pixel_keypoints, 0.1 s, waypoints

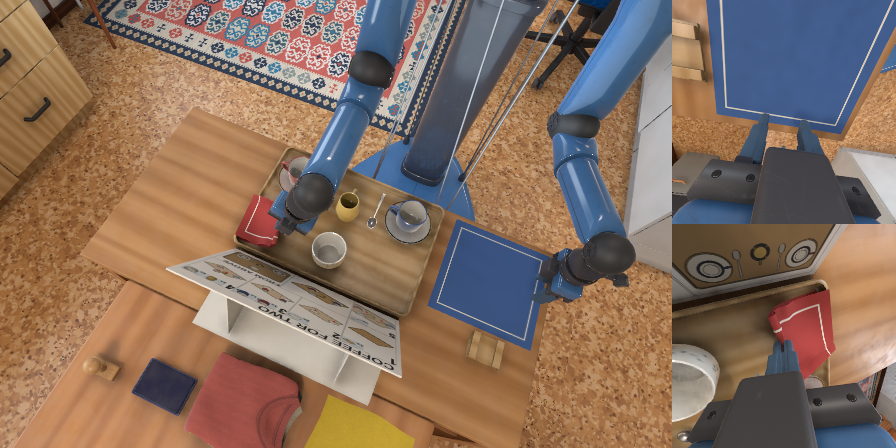R -126 1 953, -38 26 89, -83 -51 -21, 2. L 464 145 916, -7 42 91, 40 -82 41, 42. Base. Camera 926, 7 -42 -91

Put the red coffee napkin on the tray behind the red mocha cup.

R467486513454509511449504513 L734569501 B500499500
